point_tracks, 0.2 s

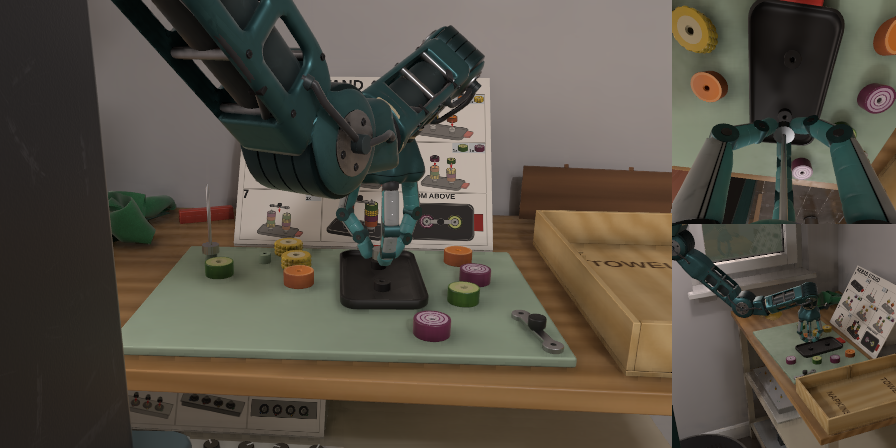R 59 32 801, -1 96 29, 92 12 -38, 19, tips 0 -18 152, 15 9 152, -15 9 152. Camera 331, 0 -96 -28
0: (384.0, 155.2, 0.766)
1: (366.9, 246.3, 0.808)
2: (395.8, 250.5, 0.794)
3: (0.000, -0.018, 0.152)
4: (0.015, 0.009, 0.152)
5: (-0.015, 0.009, 0.152)

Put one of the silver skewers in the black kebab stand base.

0: (384.3, 156.0, 0.767)
1: (372.6, 247.8, 0.806)
2: (390.6, 250.4, 0.797)
3: (0.000, -0.002, 0.144)
4: (-0.005, -0.003, 0.139)
5: (0.005, -0.003, 0.139)
